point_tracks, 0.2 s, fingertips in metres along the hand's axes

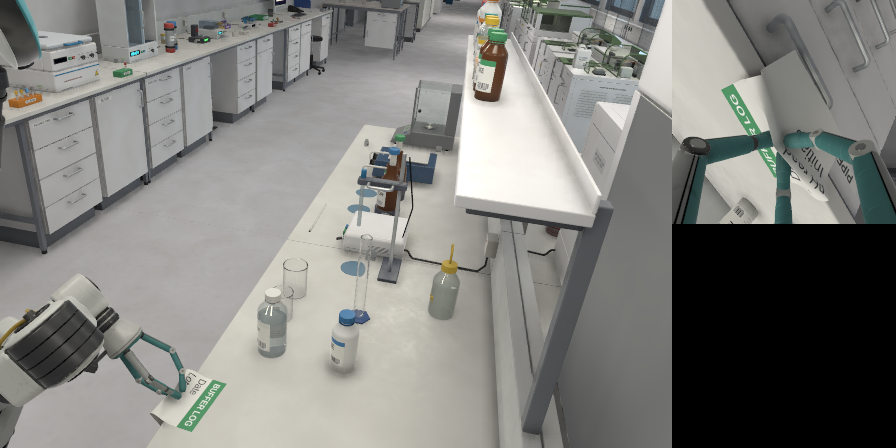R -347 366 1178, 64 74 20, -18 -11 98, 6, tips 0 -11 200, 6 3 199, -10 5 200. Base. Camera 890, 7 -89 -45
0: (136.5, 352.8, 1.153)
1: (175.2, 393.4, 1.165)
2: (176.5, 388.4, 1.191)
3 thumb: (0.000, -0.011, 0.200)
4 index: (0.006, 0.003, 0.199)
5 middle: (-0.010, 0.005, 0.200)
base: (0.000, 0.000, 0.000)

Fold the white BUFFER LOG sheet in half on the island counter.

0: (136.5, 352.9, 1.153)
1: (175.3, 393.2, 1.166)
2: (176.5, 388.7, 1.189)
3 thumb: (0.000, -0.008, 0.200)
5 middle: (-0.008, 0.004, 0.200)
